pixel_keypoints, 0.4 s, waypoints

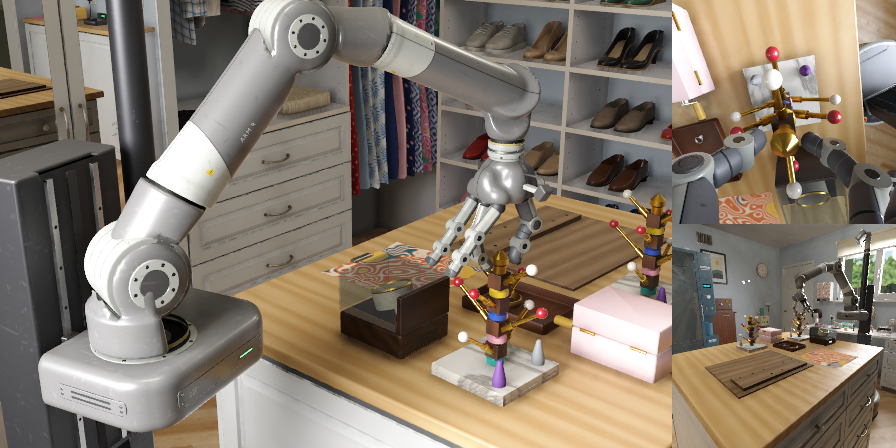R 281 54 1581, 1 94 34, -87 18 -45, 36, tips 0 -31 176, 30 123 158, 0 29 178, -30 121 161. Base. Camera 823, -2 -94 -34

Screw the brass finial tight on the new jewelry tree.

R666446501665536509660555491t500500500i500501499m500500500r500503497
